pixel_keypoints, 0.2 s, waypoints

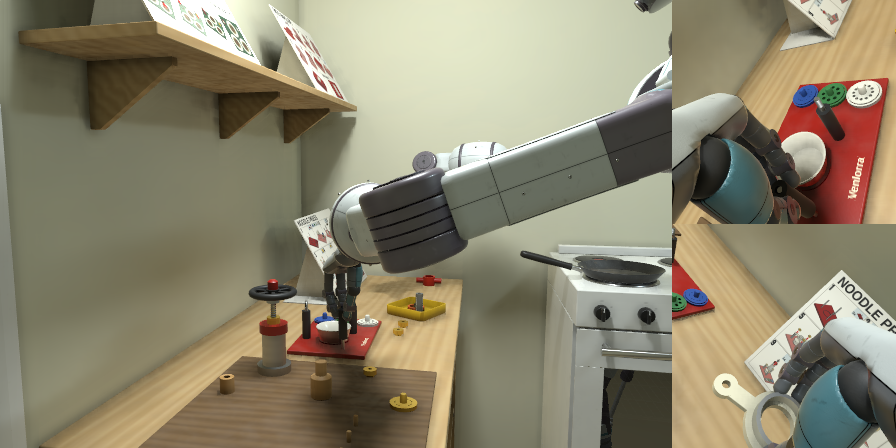R 188 40 1783, 0 99 12, -98 3 -19, 54, tips 22 19 153, 34 92 155, 9 95 154. L 17 201 1283, 1 99 11, 52 9 -85, 9, tips 21 -42 153, 33 -70 154, 9 -72 154. Base. Camera 457, -1 -99 -12

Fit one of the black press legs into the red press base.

R557462500566516499548517501t500518498i499493499m500488496 L506553500508631502504628497t501486496i499507498m499507497 B500500500
